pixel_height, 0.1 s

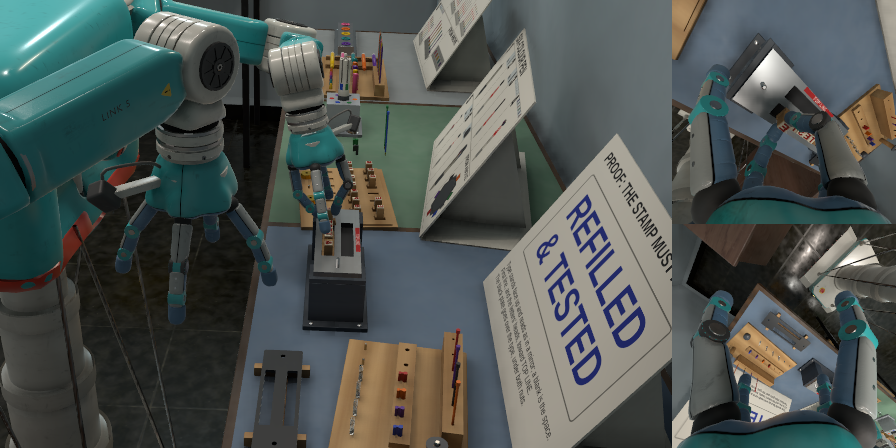R -118 427 659, 0 100 0, 9 0 100, 126, tips 0 -73 123, 72 0 123, 0 72 123, -72 0 123. L 12 564 1048, 24 96 -16, 97 -24 1, 7, tips 0 10 123, 75 0 122, 0 -10 123, -76 0 121. Base. Camera 678, 2 49 87, 100 -5 0

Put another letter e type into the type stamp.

R195268251 L326211110500500501493t500491495i500500500m500513493r500500500 B500500500
